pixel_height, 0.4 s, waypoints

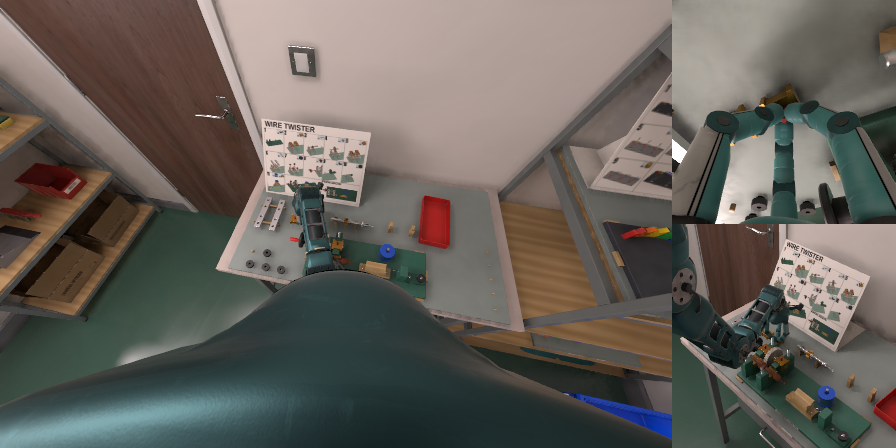R -110 774 467, 0 100 0, 42 0 -91, 2, tips 0 -9 152, 8 5 152, -8 5 152. Base. Camera 817, 0 87 50, 100 0 0

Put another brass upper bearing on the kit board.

R308218042500500500515t500491500i507504500m493504500 B500500500
